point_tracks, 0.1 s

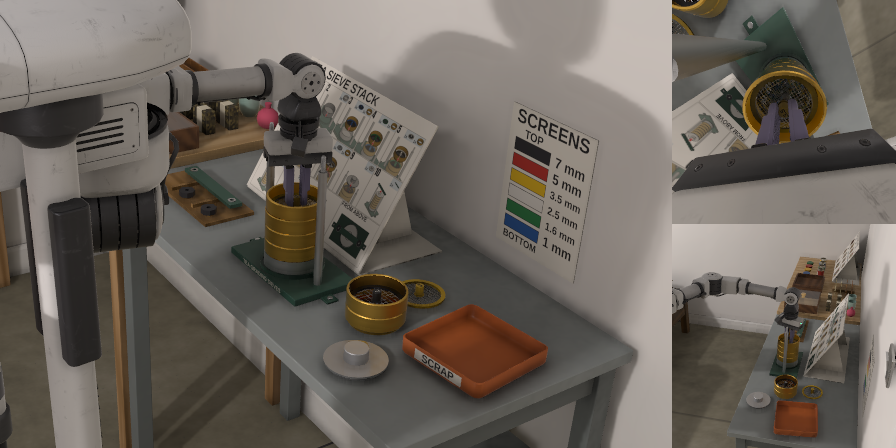R -70 -46 1854, -5 89 46, -96 8 -26, 13. Base. Camera 959, 5 -89 -46
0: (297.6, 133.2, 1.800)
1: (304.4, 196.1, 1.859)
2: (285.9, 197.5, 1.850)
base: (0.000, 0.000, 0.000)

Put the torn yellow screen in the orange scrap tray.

0: (297.8, 127.5, 1.795)
1: (302.7, 190.8, 1.853)
2: (288.0, 191.9, 1.846)
